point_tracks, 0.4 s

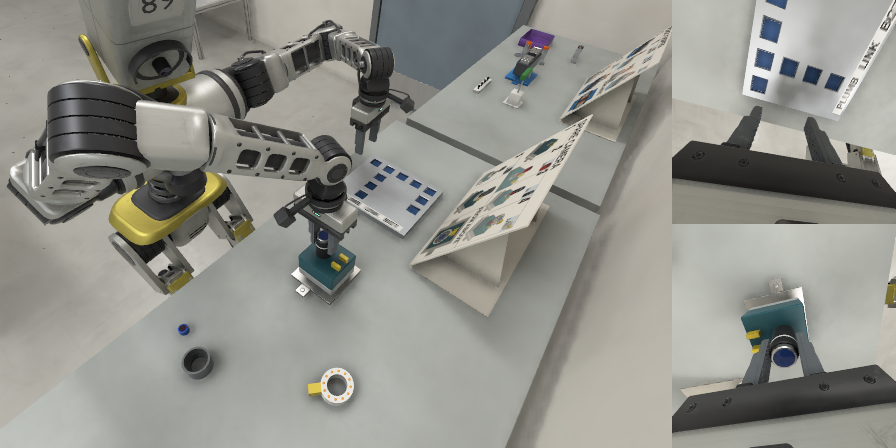R -24 36 700, -5 64 77, -78 -50 37, 33. L 79 -211 915, -5 65 76, -57 61 -55, 58. Base. Camera 665, 5 -64 -76
0: (324.5, 199.6, 0.608)
1: (333.4, 248.3, 0.690)
2: (312.7, 234.4, 0.709)
10: (371.2, 99.8, 0.824)
11: (357.2, 149.3, 0.894)
12: (373.0, 134.8, 0.937)
base: (0.000, 0.000, 0.000)

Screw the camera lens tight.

0: (324.4, 199.5, 0.608)
1: (331.0, 249.1, 0.688)
2: (315.0, 233.7, 0.711)
10: (371.3, 99.8, 0.824)
11: (357.3, 149.2, 0.894)
12: (373.1, 134.8, 0.937)
